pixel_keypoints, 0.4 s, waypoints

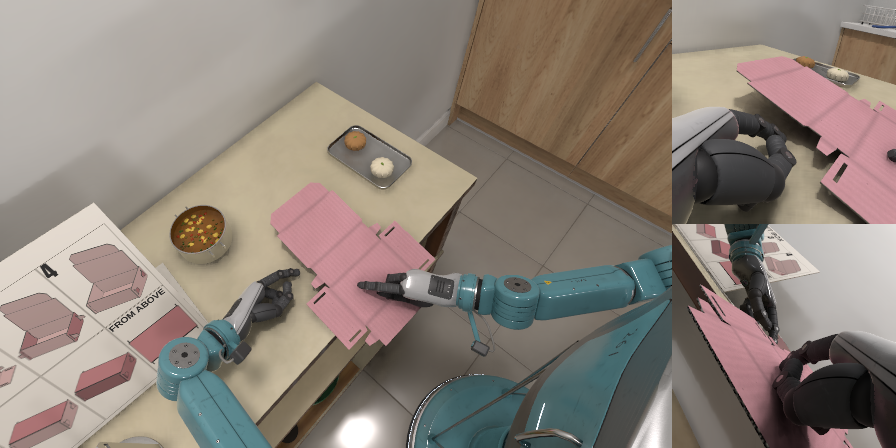R 100 123 745, -54 12 84, -80 -39 -46, 0, tips 32 79 94, 28 105 123, 5 40 64. L -75 152 715, 79 20 58, 16 84 -51, 0, tips 32 -78 94, 29 -110 121, 5 -40 64. Base. Camera 1511, -5 -51 -86

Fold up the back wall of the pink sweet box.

R591583492556597496548592500t501498502i500503499m500500500 L412596515471613514470599514t500500500i500500500m500500500 B500500500
